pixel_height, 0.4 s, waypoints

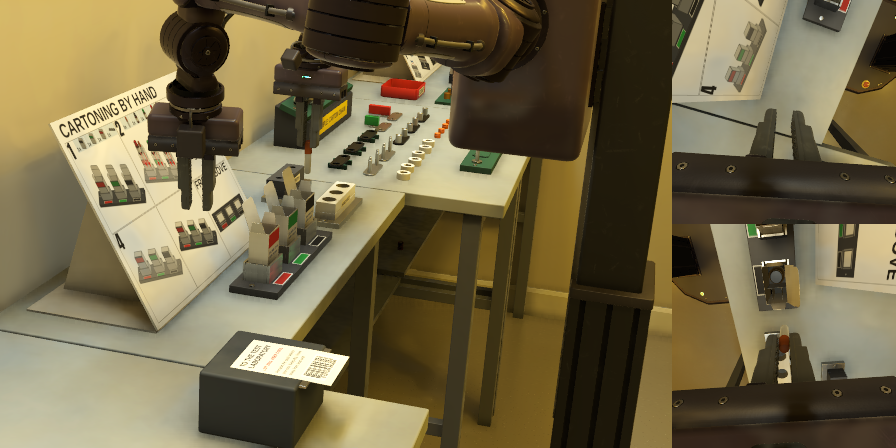R -20 445 1740, 0 100 0, -96 0 27, 11. L -152 427 1334, 1 98 17, 100 0 -5, 15. Base. Camera 612, 2 32 95, 100 -6 0

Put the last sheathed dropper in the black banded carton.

R304142169500500500498 L196198185500501500500 B500499500
